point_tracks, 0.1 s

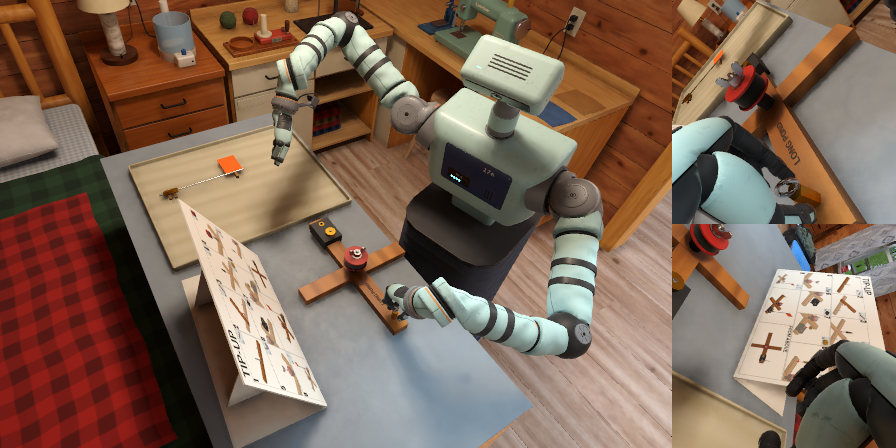R -151 -163 1100, -40 65 65, 11 74 -67, 21, tips 14 16 90, 14 63 91, 5 37 62. L 134 198 1005, -8 68 73, 60 62 -51, 11, tips 13 -23 104, 13 -56 105, 6 -37 59. Base. Camera 913, 7 -67 -74
0: (290.3, 118.1, 1.022)
1: (273.9, 151.7, 1.114)
2: (274.2, 162.3, 1.086)
3: (0.014, 0.016, 0.090)
4: (0.014, 0.063, 0.091)
5: (0.005, 0.037, 0.062)
10: (404.3, 279.7, 0.917)
11: (398.8, 315.6, 0.997)
12: (389.6, 305.7, 1.013)
13: (0.013, -0.023, 0.104)
14: (0.013, -0.056, 0.105)
15: (0.006, -0.037, 0.059)
base: (0.000, 0.000, 0.000)

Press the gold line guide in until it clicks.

0: (290.3, 118.1, 1.022)
1: (274.0, 151.6, 1.114)
2: (274.2, 162.4, 1.086)
3: (0.015, 0.015, 0.090)
10: (404.3, 279.8, 0.917)
11: (398.9, 315.8, 0.997)
12: (389.4, 305.6, 1.013)
14: (0.013, -0.055, 0.105)
15: (0.006, -0.037, 0.061)
